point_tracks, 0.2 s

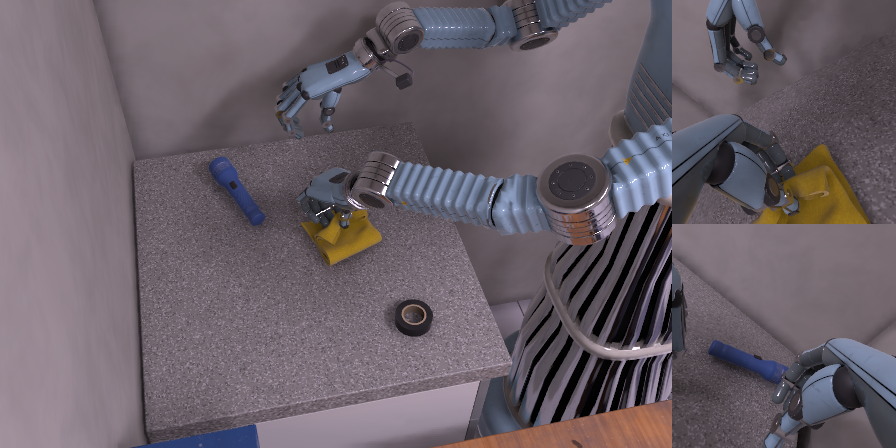R -42 -182 1446, 0 67 74, -98 15 -14, 40, tips 16 61 127, 24 117 127, 7 118 127, -11 118 123, -28 121 106. L 8 -11 1374, 11 75 65, 58 49 -66, 7, tips 16 -78 126, 25 -102 127, 7 -103 127, -11 -98 123, -27 -101 106. Camera 1935, 0 -67 -75
0: (311.2, 74.0, 1.357)
1: (328.1, 123.9, 1.450)
2: (296.8, 128.1, 1.442)
3: (0.016, 0.061, 0.127)
4: (0.024, 0.117, 0.127)
5: (0.007, 0.118, 0.127)
6: (-0.011, 0.118, 0.123)
7: (-0.028, 0.121, 0.106)
10: (331.8, 163.1, 1.296)
11: (343.7, 220.6, 1.365)
12: (334.8, 213.2, 1.383)
13: (0.016, -0.078, 0.126)
14: (0.025, -0.102, 0.127)
15: (0.007, -0.103, 0.127)
16: (-0.011, -0.098, 0.123)
17: (-0.027, -0.101, 0.106)

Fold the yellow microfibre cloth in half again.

0: (311.2, 73.9, 1.357)
1: (328.1, 123.8, 1.450)
2: (296.9, 128.1, 1.442)
4: (0.024, 0.116, 0.127)
10: (329.8, 164.0, 1.307)
11: (340.3, 220.6, 1.378)
12: (333.9, 215.3, 1.391)
13: (0.016, -0.081, 0.125)
14: (0.024, -0.100, 0.126)
15: (0.007, -0.102, 0.127)
16: (-0.011, -0.099, 0.123)
